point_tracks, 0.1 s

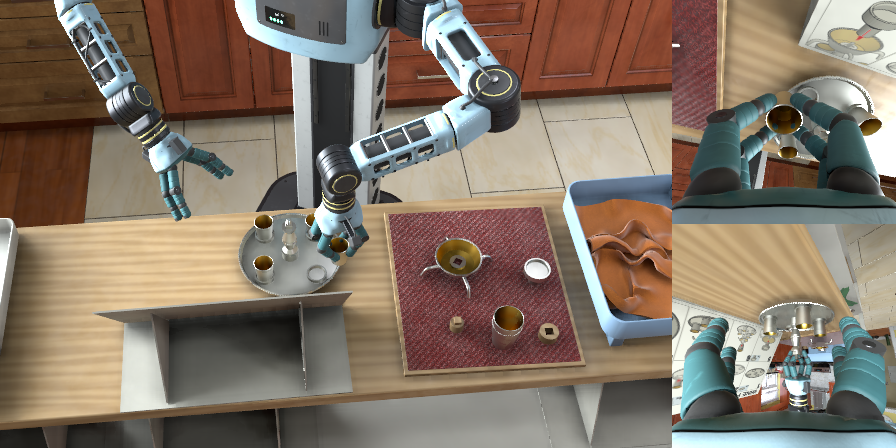R -266 -63 1863, 58 75 30, 56 -64 52, 112, tips 19 -66 131, 19 66 131, -19 66 131, -19 -66 131. L 6 43 1795, 0 62 78, -93 28 -22, 13, tips 19 14 130, 19 -15 130, -19 -14 130, -19 15 130. Base. Camera 1525, 0 -63 -78
0: (162.7, 144.2, 1.827)
1: (179.8, 212.3, 1.829)
2: (221.8, 170.8, 1.898)
3: (0.019, -0.066, 0.131)
4: (0.019, 0.066, 0.131)
5: (-0.019, 0.066, 0.131)
6: (-0.019, -0.066, 0.131)
10: (338.0, 205.8, 1.701)
11: (330.0, 247.9, 1.792)
12: (345.9, 243.0, 1.799)
13: (0.019, 0.014, 0.130)
14: (0.019, -0.015, 0.130)
15: (-0.019, -0.014, 0.130)
16: (-0.019, 0.015, 0.130)
base: (0.000, 0.000, 0.000)

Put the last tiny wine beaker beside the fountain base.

0: (162.7, 144.1, 1.827)
1: (179.9, 212.2, 1.829)
2: (221.8, 170.7, 1.898)
10: (321.1, 211.5, 1.713)
11: (316.7, 252.4, 1.804)
12: (326.4, 249.2, 1.809)
13: (0.019, 0.007, 0.127)
14: (0.020, -0.003, 0.125)
15: (-0.018, -0.004, 0.126)
16: (-0.018, 0.004, 0.125)
